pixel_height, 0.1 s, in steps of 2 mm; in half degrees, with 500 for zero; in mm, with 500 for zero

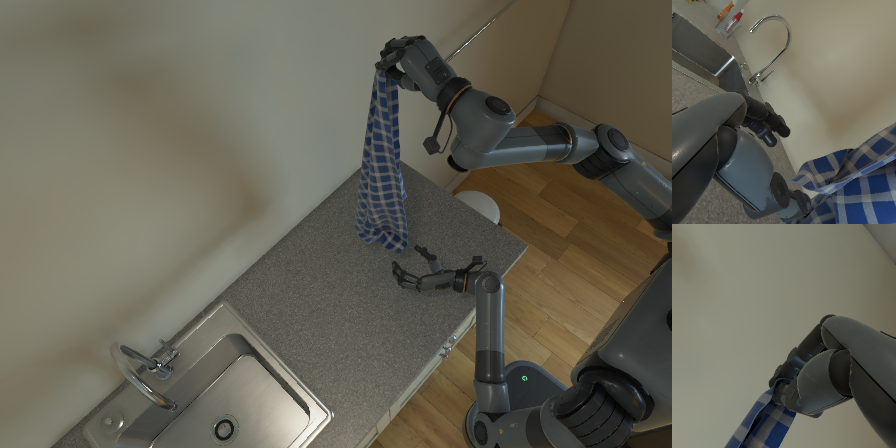R 26 596 682, -59 47 66, -30 -88 36, 0, tips 14 39 124, 24 48 124, 6 51 126, -13 48 121. L 74 1168 565, -62 7 78, 78 -1 62, 65, tips 17 -6 123, 27 -88 125, 6 -88 124, -16 -88 121. Camera 2276, -9 86 50, 99 11 0

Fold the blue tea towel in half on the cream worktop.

R383065840500500500500t507534483i498480490m500487493r500500500 L402250554501498499501t500500500i500500500m500500500r500500500
